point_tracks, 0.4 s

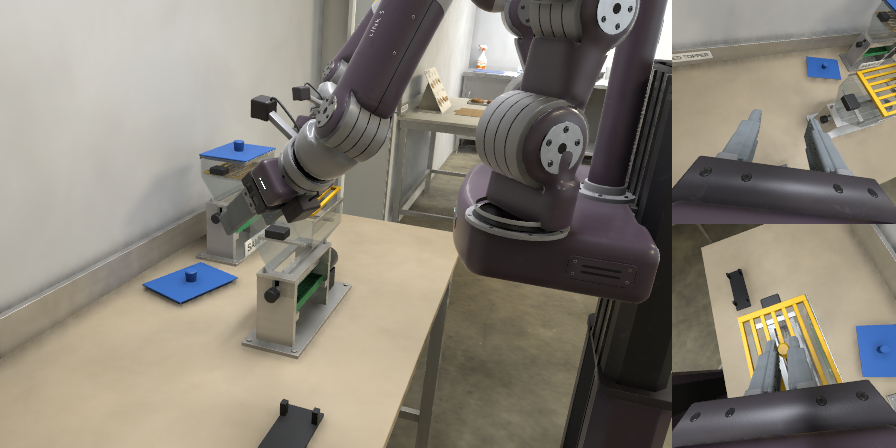R -62 -74 1044, -34 91 -25, -88 -21 42, 15. L -114 -9 771, -59 43 69, 68 -20 71, 56. Base. Camera 570, 6 -94 -34
0: (323.2, 124.0, 1.074)
1: (308.6, 183.5, 1.037)
2: (292.1, 180.0, 1.051)
10: (298.4, 171.6, 0.689)
11: (270.9, 210.7, 0.798)
12: (225.9, 221.6, 0.744)
base: (0.000, 0.000, 0.000)

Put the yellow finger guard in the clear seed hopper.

0: (322.6, 128.8, 1.075)
1: (304.4, 187.7, 1.041)
2: (294.7, 185.6, 1.050)
10: (298.6, 171.5, 0.689)
11: (271.0, 210.6, 0.798)
12: (226.1, 221.6, 0.744)
